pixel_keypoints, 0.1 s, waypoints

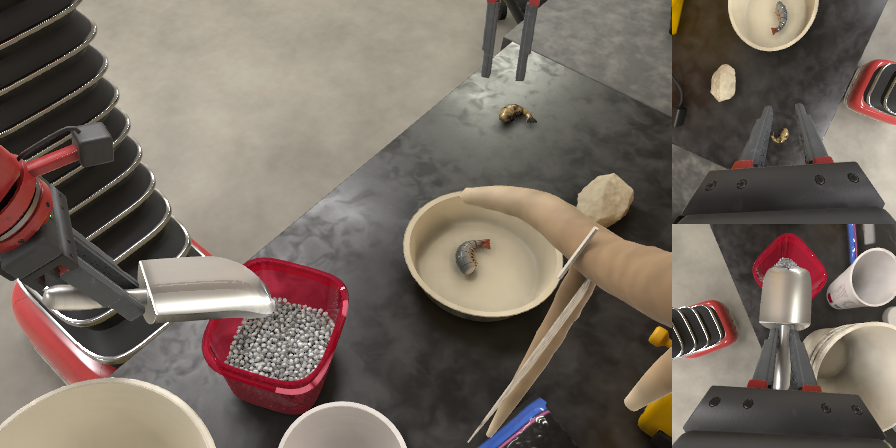R -189 65 622, 36 51 78, 37 69 -62, 17. L 225 -207 924, -2 87 49, -96 -15 24, 33. Camera 732, 0 -63 -78

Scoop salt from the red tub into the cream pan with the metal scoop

R193504486284597479287624494 L678136501
